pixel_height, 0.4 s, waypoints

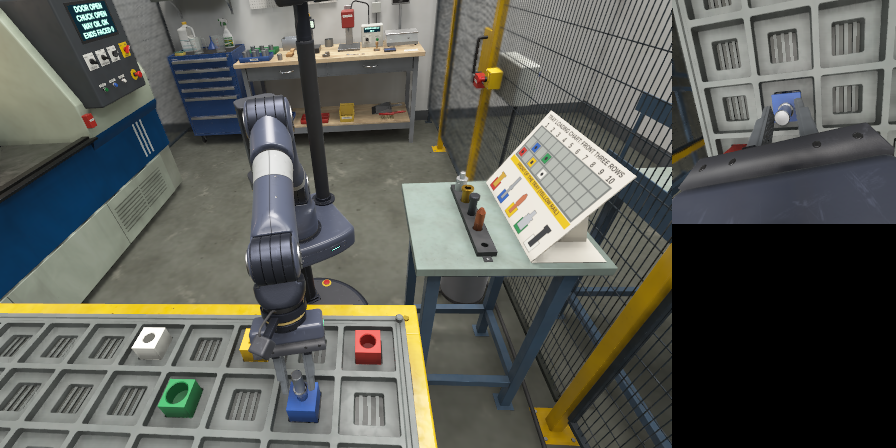R -104 538 273, 4 94 -34, -99 1 -12, 31. Base. Camera 678, -5 61 79, 100 8 0

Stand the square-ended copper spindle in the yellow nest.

R297354209500500500500 B500500500
